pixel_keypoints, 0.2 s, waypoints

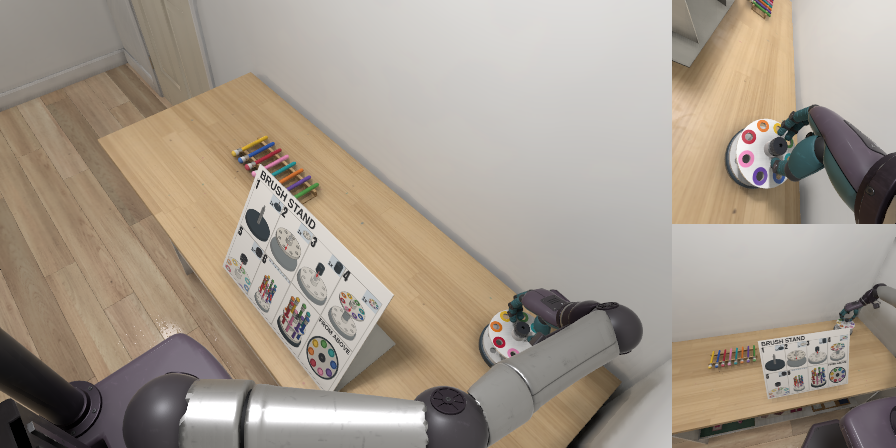R 385 211 968, 1 62 79, -33 -74 59, 37, tips 14 21 124, 24 72 125, 6 73 125, -10 40 66, -21 39 59. Base. Camera 1836, 0 -62 -79

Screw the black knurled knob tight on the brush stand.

R706610500693669502678638498t500500500m501500500r500500500l500500500 B500500500
